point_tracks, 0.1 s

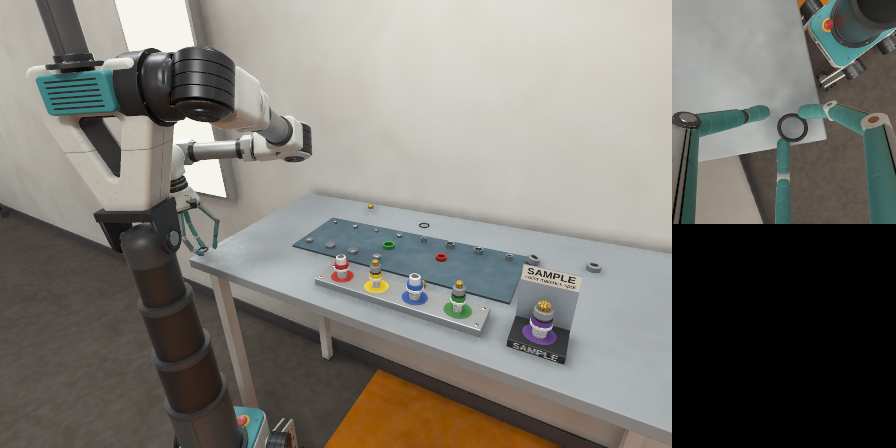R -404 74 1174, 23 87 44, -95 30 -7, 37, tips 0 -25 199, 21 12 199, -23 12 199. Base. Camera 561, -8 -90 -42
0: (189.4, 213.0, 1.121)
1: (214.0, 244.2, 1.176)
2: (196.0, 249.7, 1.172)
3: (0.000, -0.025, 0.199)
4: (0.021, 0.012, 0.199)
5: (-0.023, 0.012, 0.199)
base: (0.000, 0.000, 0.000)

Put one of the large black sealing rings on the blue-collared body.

0: (191.0, 212.1, 1.121)
1: (215.1, 243.5, 1.176)
2: (198.1, 248.7, 1.172)
3: (0.000, -0.024, 0.199)
4: (0.019, 0.011, 0.199)
5: (-0.020, 0.012, 0.199)
